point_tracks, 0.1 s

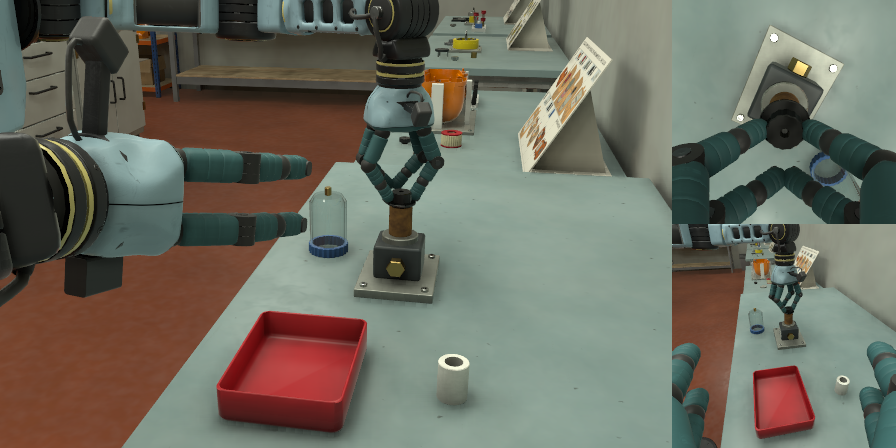R -90 -26 485, 35 -10 93, 93 13 -34, 112, tips 19 -66 131, 19 66 131, -19 66 131, -19 -66 131. L 80 -48 934, 0 93 36, -97 9 -22, 20, tips 18 18 130, 19 -18 130, -19 -6 126, -19 6 126. Base. Camera 410, 0 -93 -35
0: (80.6, 195.4, 0.373)
1: (120.4, 173.3, 0.507)
2: (290.1, 195.5, 0.463)
3: (0.019, -0.066, 0.131)
4: (0.019, 0.066, 0.131)
5: (-0.019, 0.066, 0.131)
6: (-0.019, -0.066, 0.131)
10: (398.6, 94.2, 0.892)
11: (381.4, 187.3, 0.930)
12: (410.7, 185.0, 0.939)
13: (0.018, 0.018, 0.130)
14: (0.019, -0.018, 0.130)
15: (-0.019, -0.006, 0.126)
16: (-0.019, 0.006, 0.126)
base: (0.000, 0.000, 0.000)

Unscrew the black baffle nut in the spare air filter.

0: (80.5, 195.0, 0.373)
1: (120.4, 173.0, 0.507)
2: (290.0, 195.5, 0.463)
10: (391.3, 93.9, 0.886)
11: (382.9, 188.7, 0.920)
12: (394.8, 184.2, 0.938)
13: (0.018, 0.005, 0.125)
14: (0.019, 0.002, 0.122)
15: (-0.019, 0.002, 0.123)
16: (-0.019, -0.001, 0.123)
